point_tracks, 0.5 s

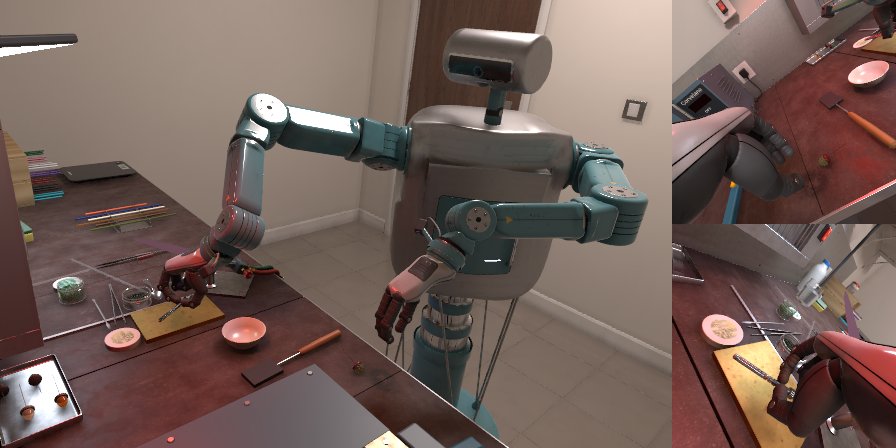R -300 158 955, -17 91 38, -89 -30 34, 0, tips 19 37 106, 22 53 107, 6 44 63. L 96 176 825, -23 90 38, 68 -12 72, 25, tips 15 -27 124, 21 -66 125, 4 -67 126. Camera 569, 7 -92 -39
0: (184.1, 249.1, 0.910)
1: (185.0, 305.9, 0.952)
2: (177.0, 302.2, 0.959)
3: (0.019, 0.037, 0.106)
4: (0.022, 0.053, 0.107)
5: (0.006, 0.044, 0.063)
10: (413.1, 266.3, 0.780)
11: (400.0, 324.3, 0.841)
12: (383.9, 331.7, 0.809)
13: (0.015, -0.027, 0.124)
14: (0.021, -0.066, 0.125)
15: (0.004, -0.067, 0.126)

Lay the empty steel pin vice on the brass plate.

0: (180.5, 259.6, 0.925)
1: (181.2, 315.0, 0.967)
2: (173.9, 310.7, 0.976)
3: (0.021, 0.042, 0.104)
4: (0.020, 0.047, 0.103)
5: (0.007, 0.044, 0.063)
10: (481.5, 250.1, 0.765)
11: (468.3, 312.2, 0.823)
12: (457.1, 321.3, 0.788)
13: (0.016, -0.027, 0.124)
14: (0.021, -0.067, 0.125)
